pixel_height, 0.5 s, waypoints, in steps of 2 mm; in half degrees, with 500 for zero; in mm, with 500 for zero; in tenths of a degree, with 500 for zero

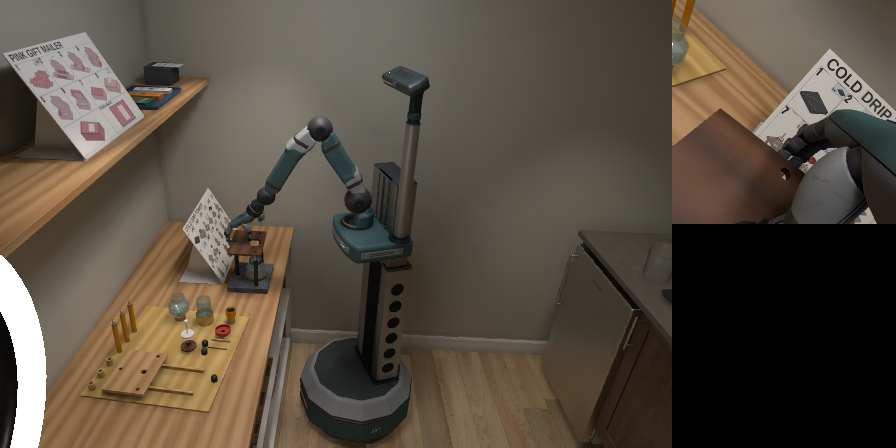R -362 1058 1816, 0 100 -5, -100 0 1, 61, tips 14 9 124, 24 86 126, 7 86 126. Base. Camera 1252, 2 47 88, 100 -4 0

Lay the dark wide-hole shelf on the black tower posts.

R238242094498503499485t502529495i498485499m500485498 B500500500
